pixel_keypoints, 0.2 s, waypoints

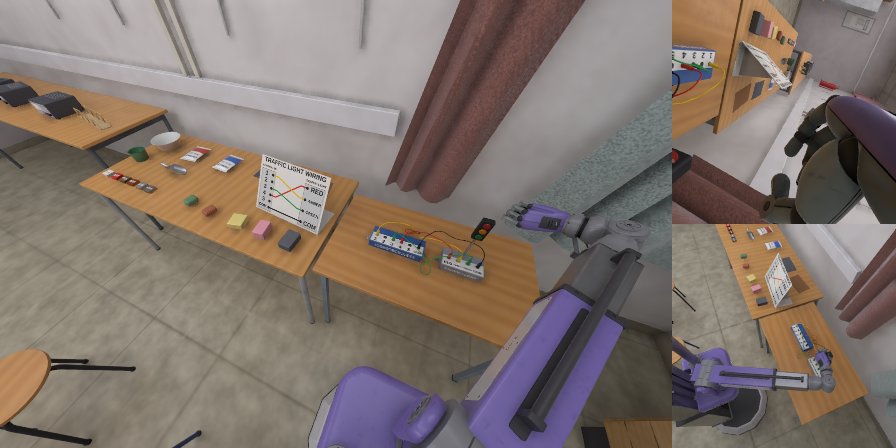R 566 -36 719, 1 -40 92, -100 -1 1, 6, tips 17 30 104, 18 65 105, 6 36 86, -9 32 78, -18 32 70. Base. Head 23 49. Camera 908, 0 -66 -75

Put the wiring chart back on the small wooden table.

R705505499677482499672482499t500500500i500500500m500500500r500500500l500500501 B509544500 E500500
